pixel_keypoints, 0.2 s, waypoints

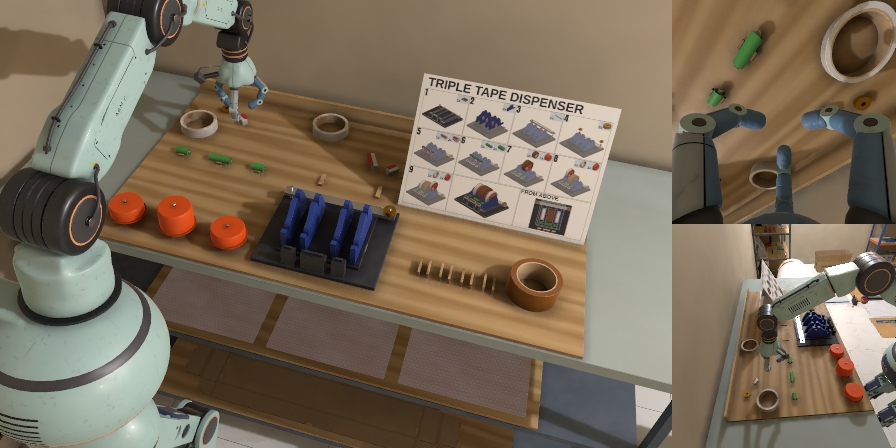R -237 -278 1627, -3 72 69, 7 -69 72, 44, tips 0 -30 132, 25 15 133, -26 15 133. Base. Camera 1035, 3 -72 -69

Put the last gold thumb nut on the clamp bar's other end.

R396260515398333516402314512t500500501i501500500m500500500 B499500500
